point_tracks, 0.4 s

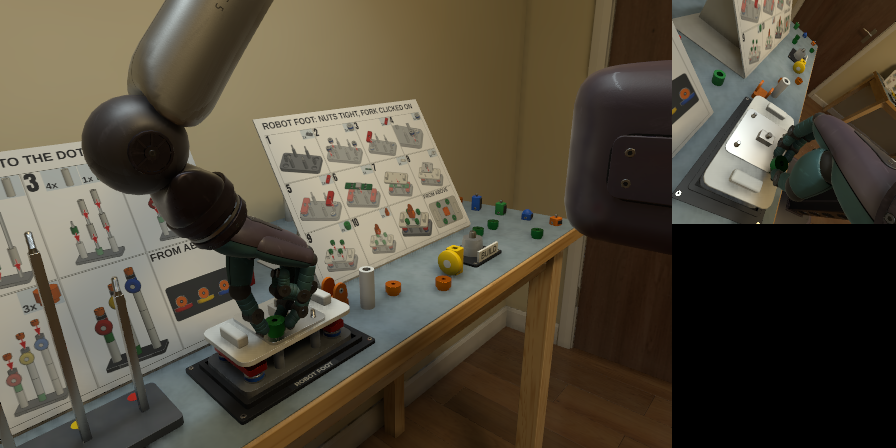R -68 104 498, 5 95 32, 76 -24 60, 14, tips 15 31 124, 24 59 124, 6 60 125, -10 43 56, -22 41 51. Base. Camera 329, -6 -95 -31
0: (262.4, 213.7, 0.460)
1: (260.3, 323.6, 0.488)
2: (286.2, 312.3, 0.508)
3: (0.015, 0.031, 0.124)
4: (0.024, 0.059, 0.124)
5: (0.006, 0.060, 0.125)
6: (-0.010, 0.043, 0.056)
7: (-0.022, 0.041, 0.051)
base: (0.000, 0.000, 0.000)

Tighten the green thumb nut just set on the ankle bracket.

0: (263.7, 213.1, 0.461)
1: (266.4, 316.2, 0.502)
2: (282.9, 318.3, 0.496)
3: (0.020, 0.050, 0.118)
4: (0.022, 0.054, 0.122)
5: (0.006, 0.053, 0.121)
7: (-0.021, 0.041, 0.051)
